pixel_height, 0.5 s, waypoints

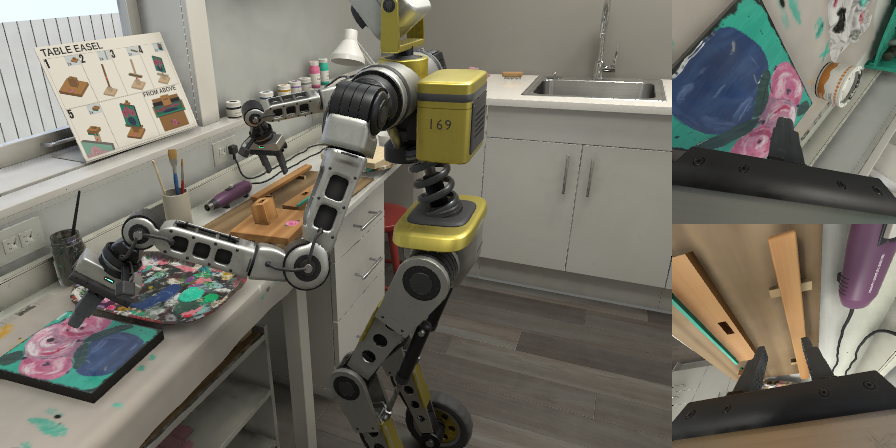R -205 525 1644, 21 92 34, -90 5 44, 48. L -484 531 836, -65 74 -19, -71 -67 -20, 0. Base. Camera 617, -2 40 92, 100 4 0

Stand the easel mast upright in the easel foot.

R281166078514502499500 L076318085500500500500 B500500500
